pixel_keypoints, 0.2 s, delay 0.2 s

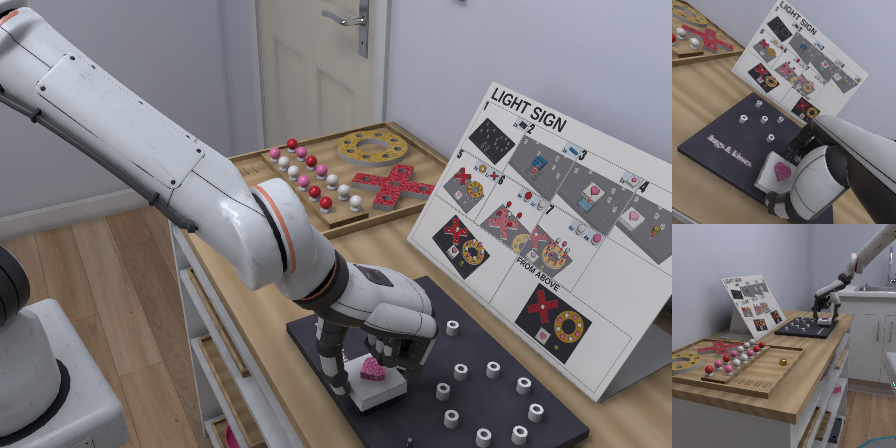R 44 180 788, 0 84 54, 88 -26 39, 38, tips 22 26 177, 22 106 178, 9 64 89, -15 61 80, -31 59 72. Base. Camera 639, 0 -84 -54

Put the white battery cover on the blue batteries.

R538609504519731508550713500t500510499i501490499m500500500r500500500l501500500 B500500500
